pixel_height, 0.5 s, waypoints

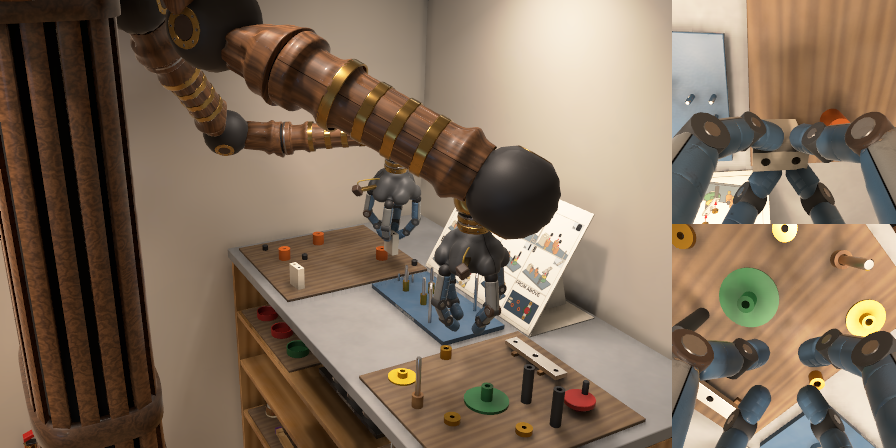R 241 665 1221, 0 100 0, -45 0 89, 40, tips 0 -30 179, 30 0 179, 0 30 179, -30 0 179. L 135 709 1758, -5 99 14, -96 -8 27, 20, tips 0 20 177, 18 4 176, -3 -20 176, -20 -4 177. Base. Camera 826, 0 36 93, 100 1 0

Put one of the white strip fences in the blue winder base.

R467317161500500500499t500500500i500500500m500500500r500500500 L401248104499505500485t499495497i493488496m510507496r510512495 B500500500
